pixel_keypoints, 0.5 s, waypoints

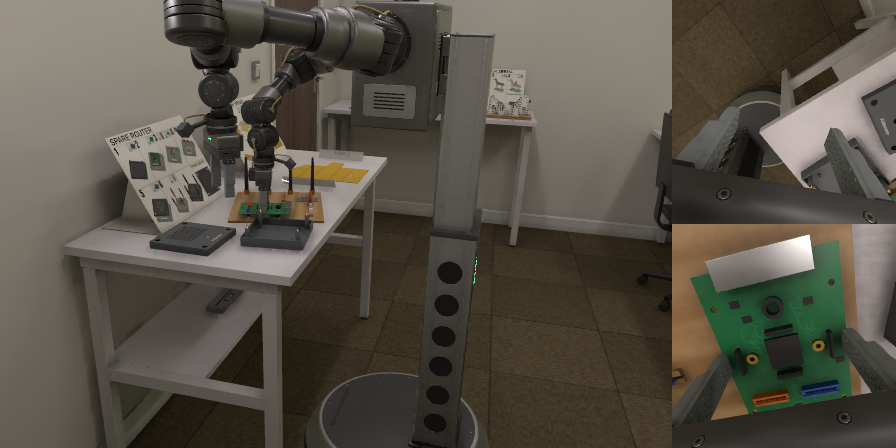R -222 -62 1804, -2 94 34, 7 34 -94, 102. L -247 -83 1267, -3 94 34, -48 -31 82, 80. Base. Camera 596, 2 -94 -34

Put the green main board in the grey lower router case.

R428413500429462490427475510 L385361500 B500500500
